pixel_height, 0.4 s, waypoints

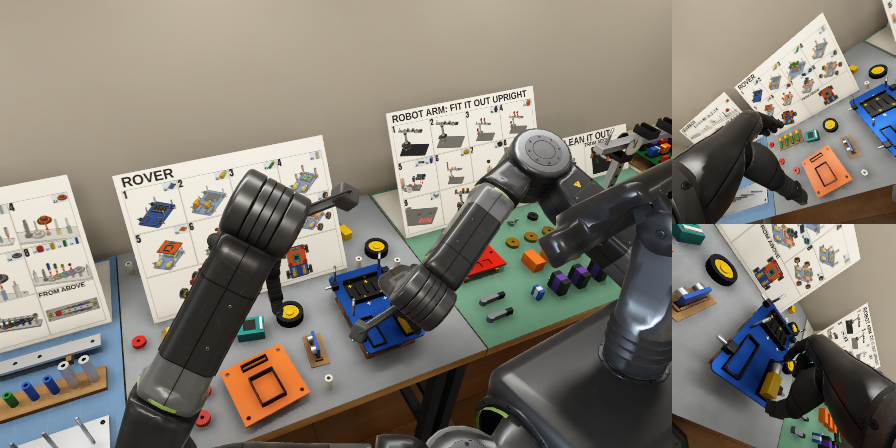R 129 674 557, 31 93 19, -39 -5 92, 47, tips 15 4 124, 15 89 126, 6 44 73, -10 40 63, -21 39 58. L -104 479 452, 0 100 0, 48 0 -88, 96, tips 15 12 123, 21 -106 124, 4 -106 125, -13 -107 122, -28 -104 102. Base. Camera 758, 0 64 77, 100 0 0

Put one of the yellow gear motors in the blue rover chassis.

R405305093480500535501t500500500i500500500m500500500r500500502l500500501 L260278278500500500500 B500500500
